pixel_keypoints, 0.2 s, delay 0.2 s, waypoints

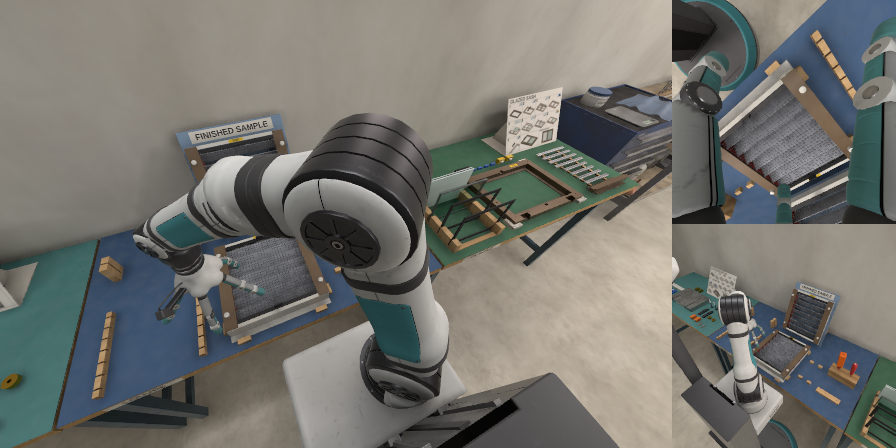R -305 180 632, 0 65 76, -32 -72 61, 158, tips 0 -91 147, 109 -35 133, 53 73 147, -53 73 147, -111 -36 131. Base. Camera 845, 0 -64 -76

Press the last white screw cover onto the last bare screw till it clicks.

R356555434378648437379550449t500499500i504499496m501500500r500500500l498500498 B500499500
